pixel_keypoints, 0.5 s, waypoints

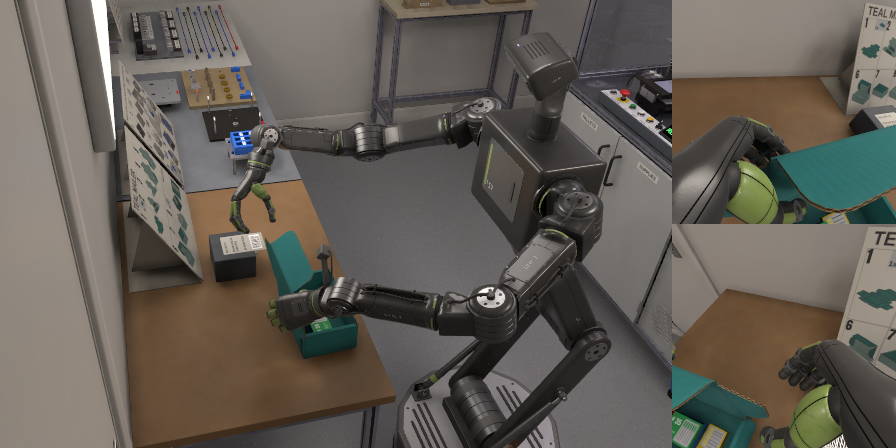R -195 -2 1792, 39 92 6, -90 39 -19, 56, tips 15 11 125, 21 82 125, 4 82 125, -12 83 122, -28 85 109. L -102 183 1630, -9 12 99, 96 -24 11, 47, tips 15 -15 124, 21 -78 125, 3 -77 125, -13 -77 121, -28 -79 109. Base. Camera 1278, 4 -80 -60

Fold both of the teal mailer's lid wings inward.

R411446505439506499413519500t500502500i500497500m500498500r500498500l500497500 L460623492473618493442631492t500500500i500500500m500499500r500500500l501499500 B500500500
